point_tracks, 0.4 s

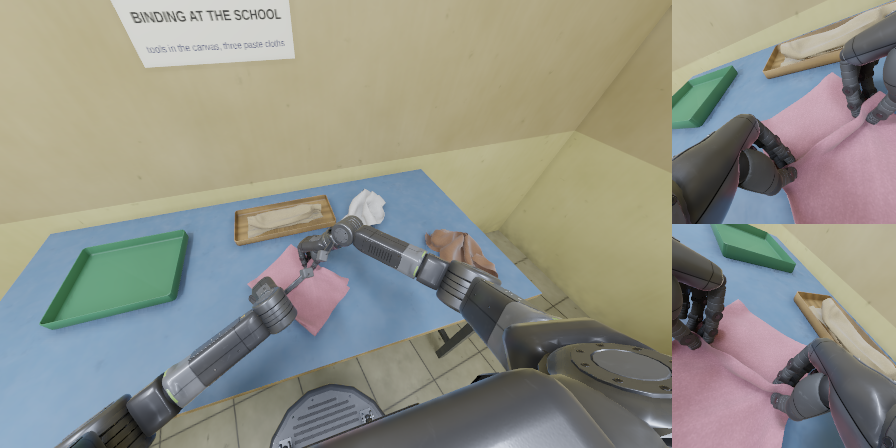R -93 138 760, -14 78 60, -87 -38 29, 4, tips 15 32 125, 21 50 125, 4 52 125, -12 48 122, -28 90 109. L -170 217 685, 11 54 83, 73 53 -44, 2, tips 16 -34 125, 21 -50 125, 4 -53 126, -13 -47 122, -28 -49 109. Base. Camera 664, 0 -69 -73
0: (309.6, 237.6, 0.688)
1: (309.9, 266.2, 0.757)
2: (303.9, 263.0, 0.764)
3: (0.015, 0.032, 0.125)
4: (0.021, 0.050, 0.125)
5: (0.004, 0.052, 0.125)
6: (-0.012, 0.048, 0.122)
7: (-0.028, 0.090, 0.109)
10: (263.3, 282.6, 0.585)
11: (280.4, 298.3, 0.680)
12: (275.7, 293.3, 0.690)
13: (0.016, -0.034, 0.125)
14: (0.021, -0.050, 0.125)
15: (0.004, -0.053, 0.126)
16: (-0.013, -0.047, 0.122)
17: (-0.028, -0.049, 0.109)
base: (0.000, 0.000, 0.000)

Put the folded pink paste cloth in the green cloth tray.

0: (310.1, 237.1, 0.687)
1: (310.0, 265.7, 0.756)
2: (305.0, 263.0, 0.762)
3: (0.016, 0.049, 0.120)
4: (0.021, 0.042, 0.122)
5: (0.004, 0.049, 0.124)
10: (262.6, 282.3, 0.582)
11: (279.6, 298.0, 0.678)
12: (275.4, 293.5, 0.686)
13: (0.017, -0.049, 0.120)
14: (0.020, -0.041, 0.122)
15: (0.004, -0.047, 0.123)
